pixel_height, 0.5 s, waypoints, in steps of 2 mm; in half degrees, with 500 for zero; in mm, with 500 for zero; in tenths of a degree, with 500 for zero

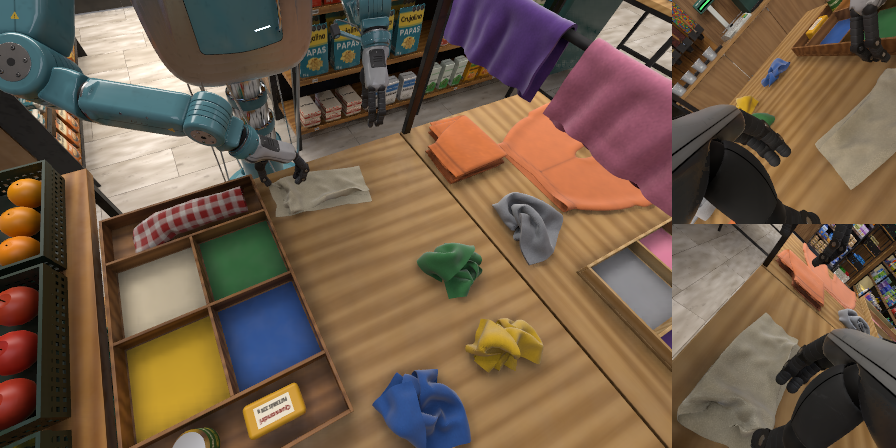R -103 539 460, 0 100 0, 96 0 26, 51, tips 15 15 124, 21 80 125, 4 81 125. L 101 477 628, 2 100 -9, -18 9 98, 62, tips 15 -8 124, 21 -85 126, 4 -85 126. Base. Camera 1379, 3 85 53, 100 -4 0

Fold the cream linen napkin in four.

R286186398500499501482t501508499i500492499m500495499 L368111451500500500499t500500500i500500500m500500500 B500500500
